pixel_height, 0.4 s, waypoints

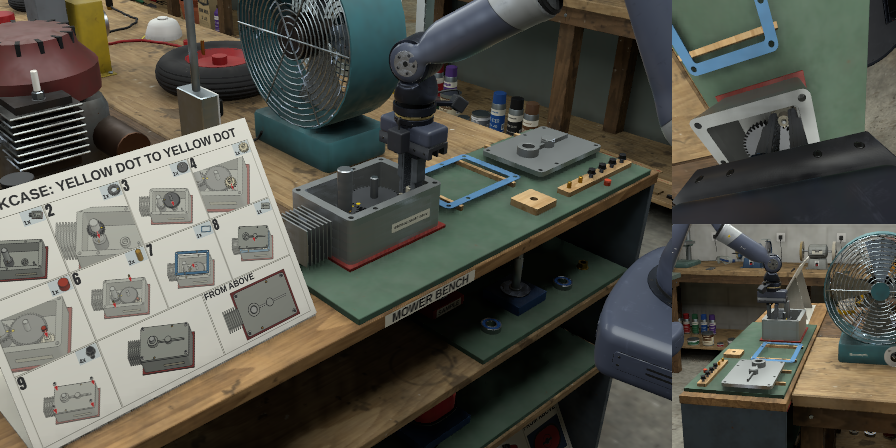R 125 565 1174, 0 100 1, 67 0 -75, 14. Base. Camera 653, 0 48 88, 100 0 0

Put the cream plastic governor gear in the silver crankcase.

R410187086500500500486 B500500500
